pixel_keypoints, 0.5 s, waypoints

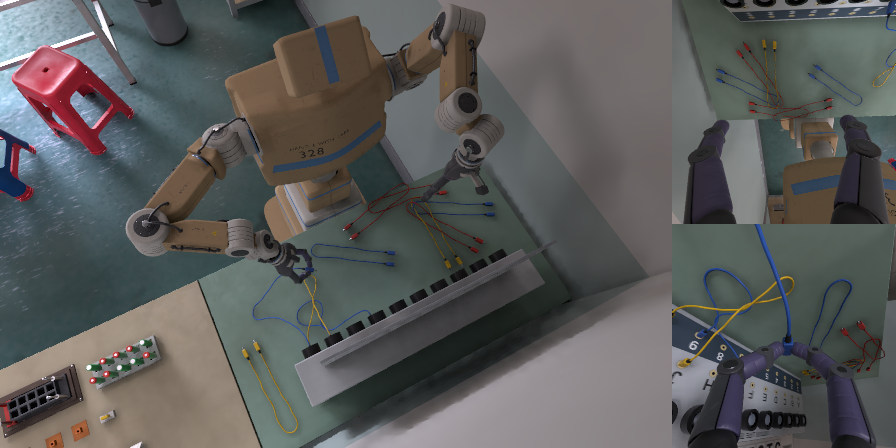R -84 139 1228, 49 36 80, 14 -93 33, 6, tips 0 -7 144, 0 15 145. L 293 -97 1047, -1 34 94, -89 42 -16, 126, tips 0 75 146, 0 -74 147. Base. Camera 2144, 1 -35 -94

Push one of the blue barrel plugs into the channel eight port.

R476566477490602471494596468t500516491i500477488 L626409500588460500636425500 B500500500
